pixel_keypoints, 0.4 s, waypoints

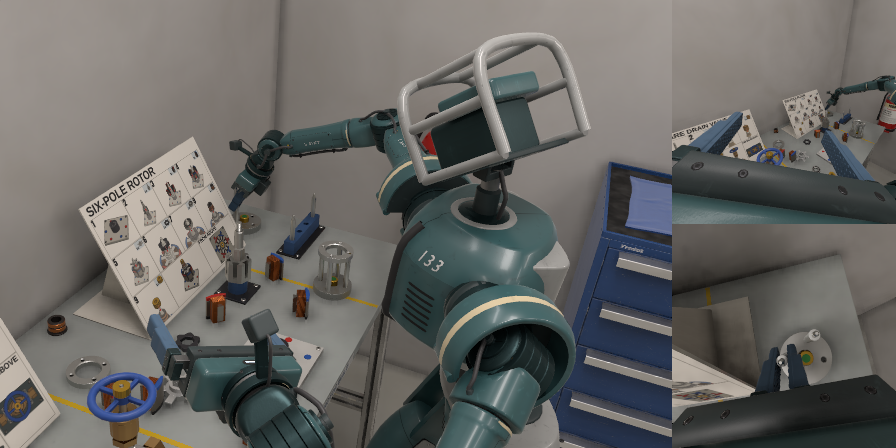R -258 -50 1826, -51 66 55, 33 -44 84, 11. L -143 116 795, -49 -41 77, 82 8 56, 110. Base. Camera 948, 9 -87 -49

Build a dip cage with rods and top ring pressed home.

R419428504398479507401475502 L413745502422652502315652502 B500500500
